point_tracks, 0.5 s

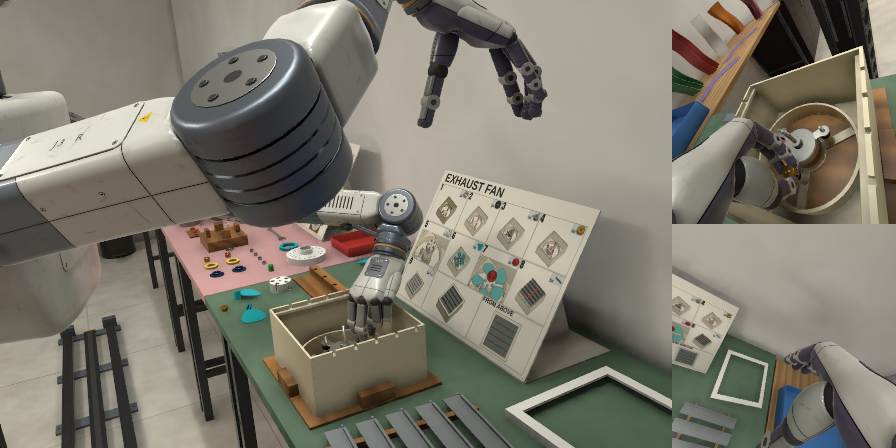R 160 -129 669, 8 95 29, 98 -13 14, 96, tips 15 -12 123, 21 106 124, 4 106 125, -13 107 122, -28 104 102. L 55 191 1012, 3 96 27, 52 -25 82, 9, tips 16 -34 124, 24 -58 126, 6 -57 126, -10 -43 56, -22 -42 51. Base. Camera 1346, -8 -95 -29
0: (472.5, 0.4, 0.633)
1: (425.6, 116.4, 0.660)
2: (520.8, 106.2, 0.677)
3: (0.015, -0.012, 0.123)
4: (0.021, 0.106, 0.124)
5: (0.004, 0.106, 0.125)
6: (-0.013, 0.107, 0.122)
7: (-0.028, 0.104, 0.102)
10: (365.5, 268.0, 0.979)
11: (370.3, 329.4, 1.024)
12: (362.5, 336.0, 1.000)
13: (0.016, -0.034, 0.124)
14: (0.024, -0.058, 0.126)
15: (0.006, -0.057, 0.126)
16: (-0.010, -0.043, 0.056)
17: (-0.022, -0.042, 0.051)
base: (0.000, 0.000, 0.000)

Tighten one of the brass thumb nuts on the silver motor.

0: (472.3, 0.8, 0.634)
1: (425.4, 116.7, 0.660)
2: (520.7, 106.5, 0.677)
10: (359.6, 268.2, 0.981)
11: (364.5, 327.6, 1.032)
12: (368.3, 338.2, 0.991)
13: (0.016, -0.027, 0.124)
14: (0.024, -0.066, 0.125)
15: (0.006, -0.065, 0.125)
16: (-0.010, -0.041, 0.060)
17: (-0.022, -0.041, 0.055)
